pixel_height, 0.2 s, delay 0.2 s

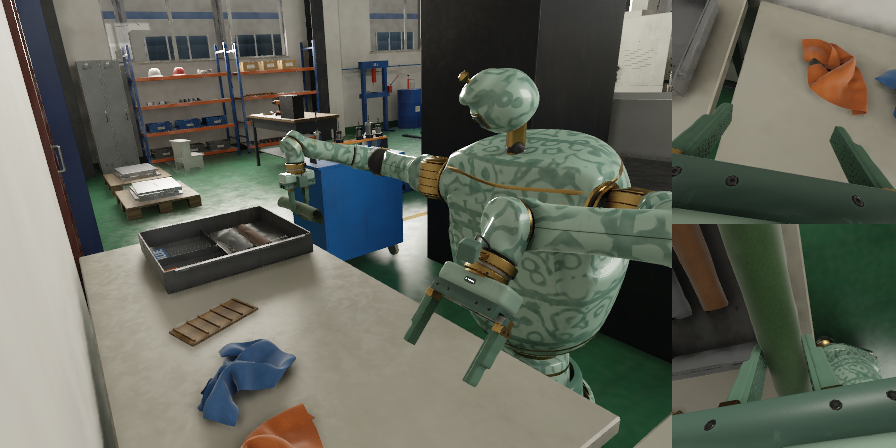R -150 420 1428, 0 100 0, 84 0 55, 38. L 119 375 517, -57 75 -35, -53 0 85, 105. Base. Camera 570, -2 32 95, 100 7 0

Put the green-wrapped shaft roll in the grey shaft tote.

R299206151500500500490 L440353196 B506488500
